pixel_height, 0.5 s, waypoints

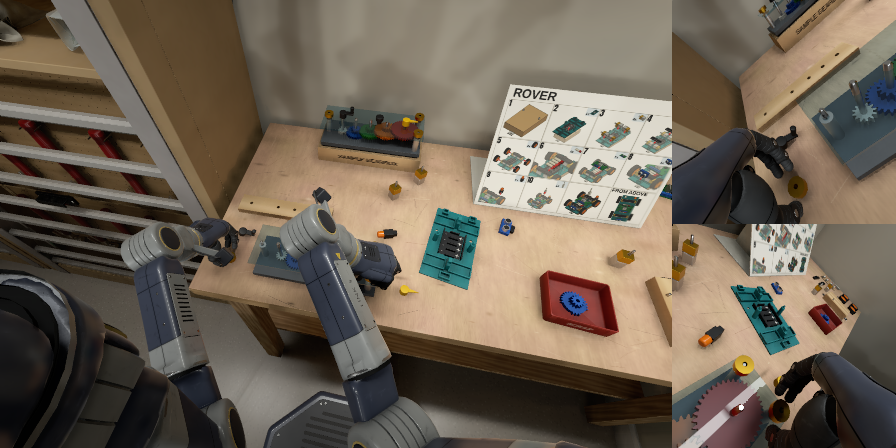R 72 603 292, 1 100 0, 99 -1 14, 33, tips 15 23 124, 24 71 125, 6 70 125, -10 41 62, -21 40 56. L -258 652 371, 0 100 0, -21 0 -98, 34, tips 15 -23 125, 24 -71 125, 6 -72 126, -10 -40 66, -21 -39 60. Base. Head 12 55. Camera 685, 0 82 57, 100 0 0

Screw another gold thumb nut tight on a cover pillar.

R370273083500444501501t500500500i500500500m500502501r500500504l500499503 L225252033500500500501t500500500i500500500m500500500l500500500 B500500500 E500500
